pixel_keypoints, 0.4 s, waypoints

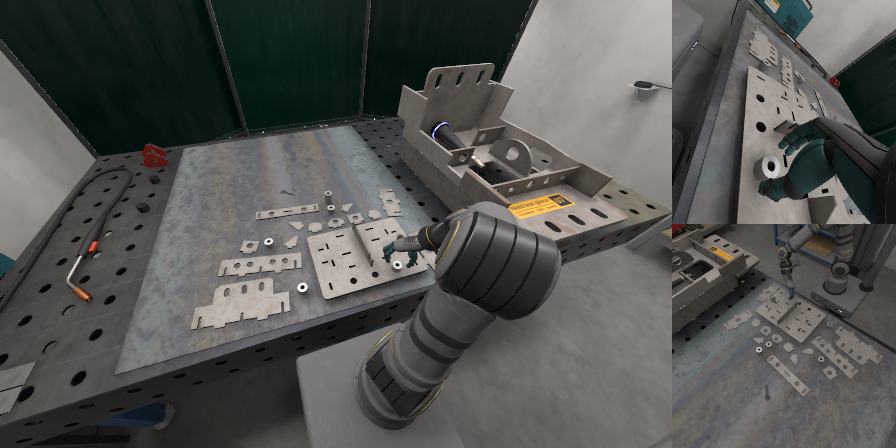R 186 113 667, 0 68 73, -93 -26 24, 46, tips 13 10 105, 18 68 105, 4 69 105. Base. Camera 628, 0 -69 -73

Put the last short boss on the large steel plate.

R569524523569566521550557518t500504500i500497500m500498500
